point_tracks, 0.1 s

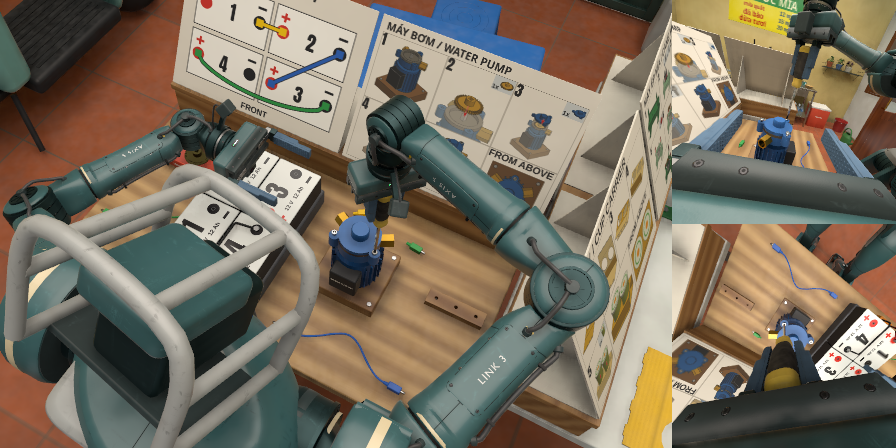R 73 -22 1018, -2 53 85, -95 26 -19, 29. L -86 -87 1130, 88 42 -22, -47 74 -48, 110. Base. Camera 1163, 3 -52 -85
0: (388.0, 163.8, 0.916)
1: (395.0, 205.4, 1.022)
2: (366.5, 213.2, 1.013)
10: (229.5, 147.5, 1.156)
11: (267.9, 200.4, 1.099)
12: (304.7, 148.9, 1.161)
base: (0.000, 0.000, 0.000)

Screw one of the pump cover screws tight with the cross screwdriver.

0: (389.3, 165.5, 0.921)
1: (387.5, 210.5, 1.023)
2: (375.1, 211.0, 1.022)
10: (229.6, 147.4, 1.156)
11: (268.0, 200.3, 1.099)
12: (304.8, 148.9, 1.162)
